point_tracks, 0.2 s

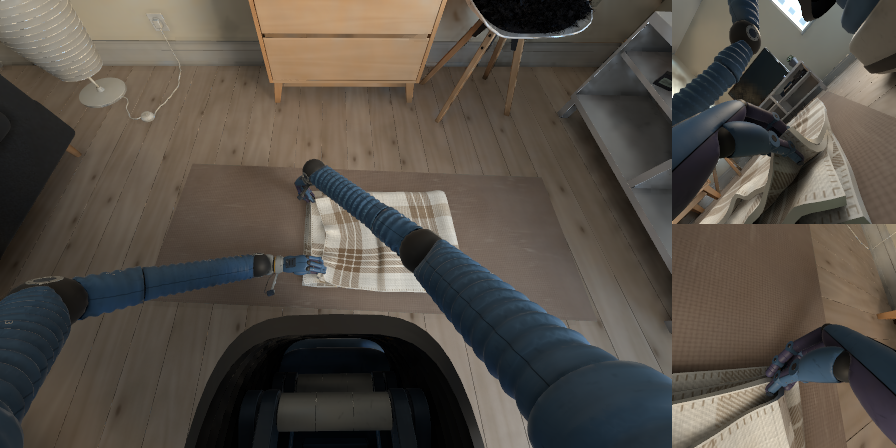R -122 -114 1072, 18 55 82, -73 -48 49, 2, tips 11 25 144, 24 44 144, 5 40 140, -11 42 138. L -62 184 924, 69 26 68, -72 33 61, 7, tips 18 -31 144, 24 -55 142, 11 -51 147, -11 -43 138. Camera 981, 1 -42 -91
0: (300.3, 179.6, 0.975)
1: (309.9, 199.1, 1.067)
2: (306.6, 197.0, 1.078)
3: (0.011, 0.025, 0.144)
4: (0.024, 0.044, 0.144)
5: (0.005, 0.040, 0.140)
6: (-0.011, 0.042, 0.138)
10: (294.7, 265.6, 0.843)
11: (316.9, 270.6, 0.932)
12: (321.6, 269.1, 0.916)
13: (0.018, -0.031, 0.144)
14: (0.024, -0.055, 0.142)
15: (0.011, -0.051, 0.147)
16: (-0.011, -0.043, 0.138)

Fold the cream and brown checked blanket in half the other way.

0: (299.9, 179.4, 0.975)
1: (309.3, 198.8, 1.068)
2: (306.3, 196.9, 1.078)
3: (0.015, 0.036, 0.145)
4: (0.021, 0.036, 0.139)
10: (294.9, 265.5, 0.843)
11: (317.8, 270.3, 0.930)
12: (321.2, 269.3, 0.918)
13: (0.018, -0.068, 0.137)
14: (0.020, -0.037, 0.134)
15: (0.006, -0.035, 0.138)
16: (-0.010, -0.042, 0.137)
